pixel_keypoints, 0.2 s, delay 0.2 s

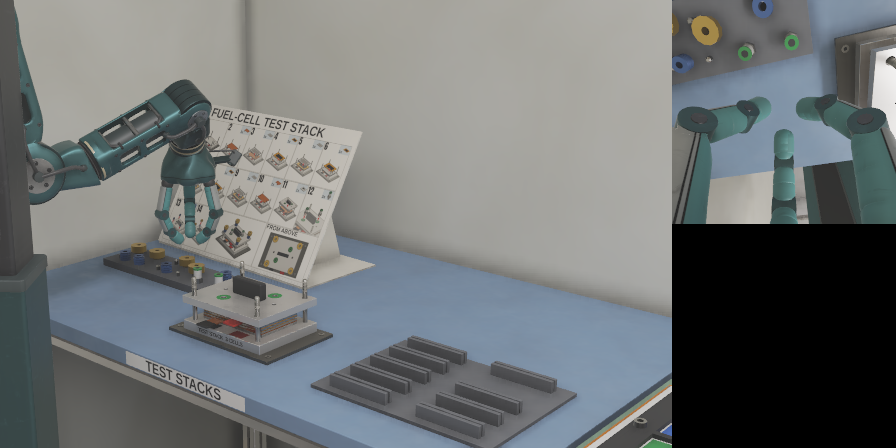R -248 16 1854, -1 96 28, 12 28 -95, 25, tips 0 -21 153, 18 10 152, -18 10 152. Base. Camera 641, 0 -96 -27

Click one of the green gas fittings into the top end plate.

R379453520381546520381559518t500500499i500500500m500500500 B500500500
